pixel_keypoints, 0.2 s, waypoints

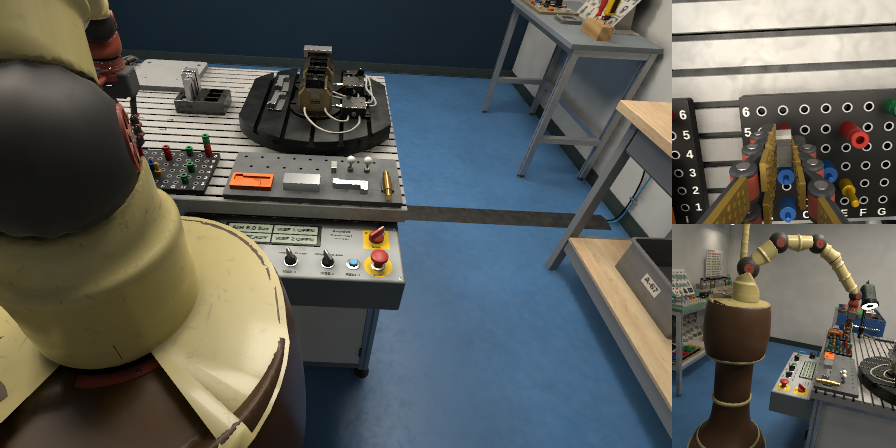R -520 -222 997, -4 74 68, 100 5 1, 13. Base. Camera 1505, 4 -74 -67

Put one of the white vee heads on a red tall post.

R283305501296371501303372501 B500500500
